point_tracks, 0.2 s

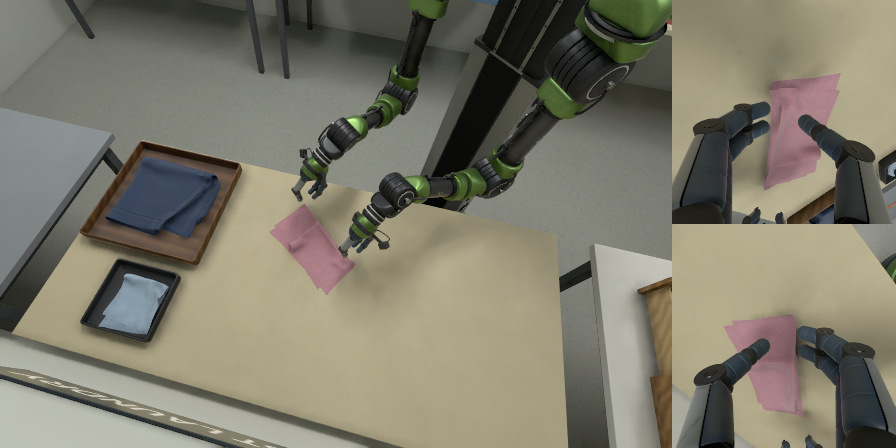R -93 -92 1110, -26 60 76, 78 -33 53, 30, tips 0 -24 146, 12 23 146, -12 23 146. L 46 76 1022, -27 60 76, -73 38 -56, 31, tips 0 25 145, 12 -23 147, -12 -23 147. Base. Camera 1016, 3 -47 -88
0: (314.1, 167.0, 1.019)
1: (299.3, 196.4, 1.096)
2: (312.2, 191.9, 1.123)
3: (0.000, -0.024, 0.146)
4: (0.012, 0.023, 0.146)
5: (-0.012, 0.023, 0.146)
10: (364.2, 224.5, 0.932)
11: (344.4, 252.5, 1.008)
12: (356.6, 245.2, 1.037)
13: (0.000, 0.025, 0.145)
14: (0.012, -0.023, 0.147)
15: (-0.012, -0.023, 0.147)
base: (0.000, 0.000, 0.000)

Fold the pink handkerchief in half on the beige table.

0: (312.0, 167.2, 1.013)
1: (297.9, 196.7, 1.092)
2: (311.1, 192.0, 1.118)
10: (362.3, 225.2, 0.925)
11: (343.2, 253.1, 1.003)
12: (355.6, 245.5, 1.031)
15: (-0.012, -0.024, 0.147)
base: (0.000, 0.000, -0.001)
